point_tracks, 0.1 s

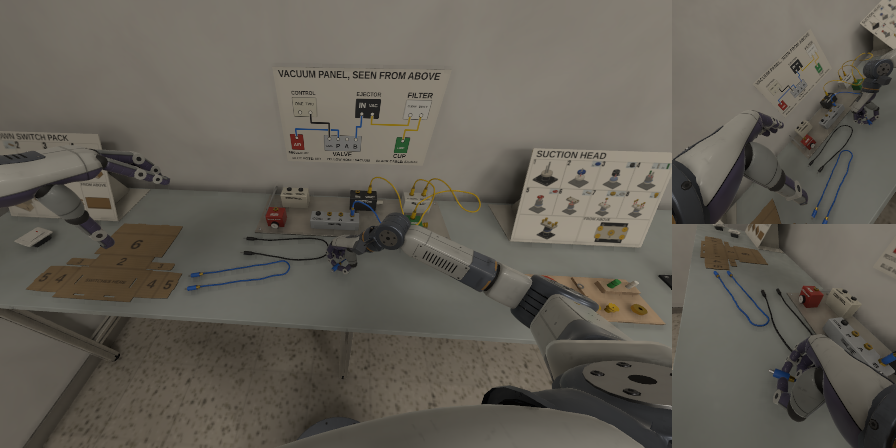R 1 130 688, -26 84 48, -71 -50 49, 1, tips 18 34 106, 19 56 108, 7 45 62, -10 44 55, -22 42 51. L -309 -25 357, 16 43 89, -42 84 -34, 96, tips 15 12 123, 21 -106 124, 4 -106 125, -13 -107 122, -28 -104 102. Base. Head -13 46. Camera 616, 0 -70 -72
0: (346.9, 234.0, 0.630)
1: (338.0, 269.4, 0.682)
2: (332.8, 265.0, 0.693)
3: (0.018, 0.034, 0.106)
4: (0.019, 0.056, 0.108)
5: (0.007, 0.045, 0.062)
6: (-0.010, 0.044, 0.055)
7: (-0.022, 0.042, 0.051)
10: (29.0, 151.2, 0.250)
11: (104.1, 239.6, 0.337)
12: (158.3, 177.2, 0.376)
13: (0.015, 0.012, 0.123)
14: (0.021, -0.106, 0.124)
15: (0.004, -0.106, 0.125)
16: (-0.013, -0.107, 0.122)
17: (-0.028, -0.104, 0.102)
base: (0.000, 0.000, 0.000)
head: (-0.234, 0.801)

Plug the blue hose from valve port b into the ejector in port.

0: (345.5, 228.5, 0.617)
1: (338.4, 263.4, 0.677)
2: (333.6, 259.4, 0.687)
3: (0.020, 0.045, 0.101)
4: (0.021, 0.047, 0.102)
5: (0.007, 0.044, 0.063)
6: (-0.011, 0.043, 0.055)
7: (-0.021, 0.041, 0.052)
10: (29.0, 151.3, 0.250)
11: (104.1, 239.6, 0.337)
12: (158.3, 177.2, 0.376)
head: (-0.232, 0.801)
